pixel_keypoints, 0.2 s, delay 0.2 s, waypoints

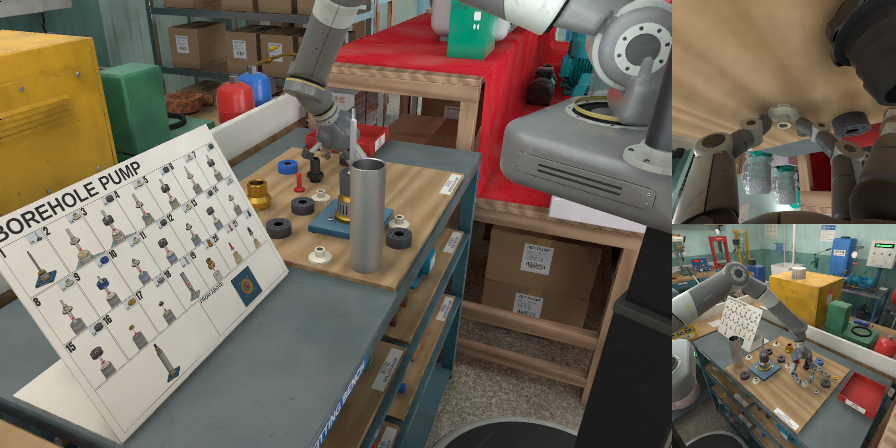R 63 -137 1349, 46 61 65, -47 -46 76, 31, tips 0 -29 176, 30 125 157, 0 26 178, -30 122 159. Base. Camera 546, 0 -88 -47

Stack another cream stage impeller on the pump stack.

R502365500528420504520412496t500508500i500500501m500493501r500503498 B501500500
